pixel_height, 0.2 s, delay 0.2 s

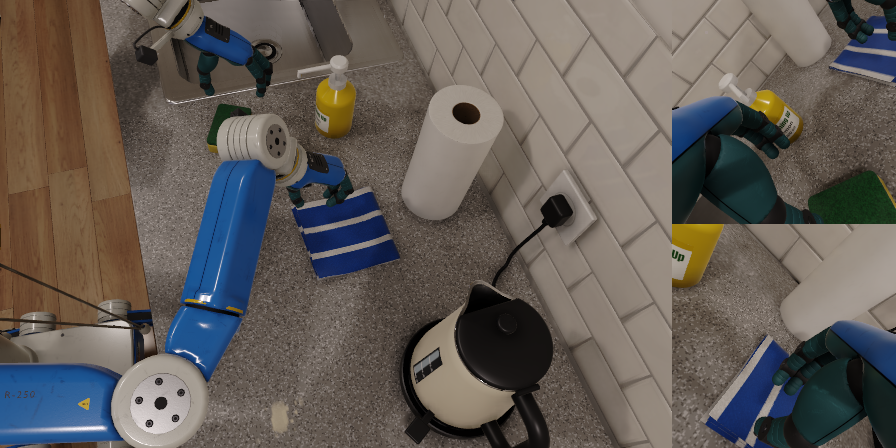R 16 754 449, -6 100 -2, 95 7 30, 35, tips 15 22 124, 21 71 126, 4 72 125. L -126 705 633, 2 100 0, -100 2 -7, 70, tips 15 -4 124, 21 -89 125, 4 -89 125. Base. Camera 829, 6 88 47, 100 -7 0

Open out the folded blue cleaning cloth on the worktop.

R313190064501500500501t500500500i500500499m500500500 L236085130500495502499t500500500i500500500m500500500 B500500500
